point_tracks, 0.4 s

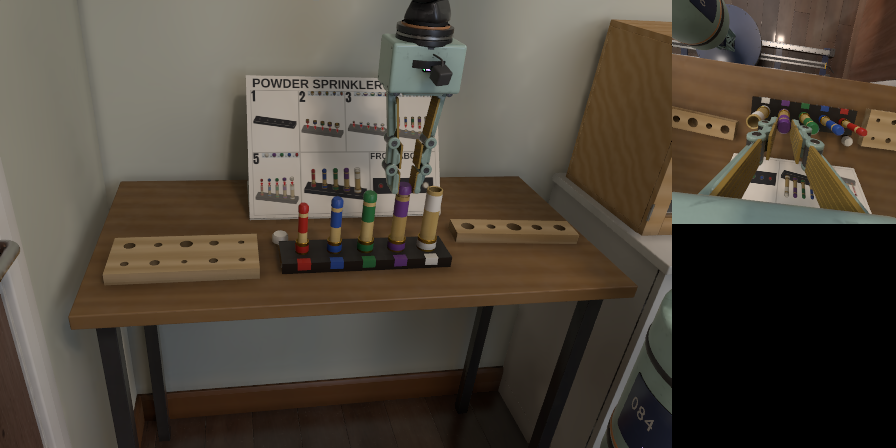R 123 -82 990, -6 87 48, -98 3 -18, 26. Base. Camera 1368, 6 -87 -48
0: (412.8, 111.8, 0.932)
1: (416.5, 176.9, 0.994)
2: (391.5, 177.2, 0.986)
base: (0.000, 0.000, 0.000)

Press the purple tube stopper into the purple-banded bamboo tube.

0: (412.5, 116.1, 0.936)
1: (409.2, 180.8, 0.996)
2: (398.3, 180.9, 0.992)
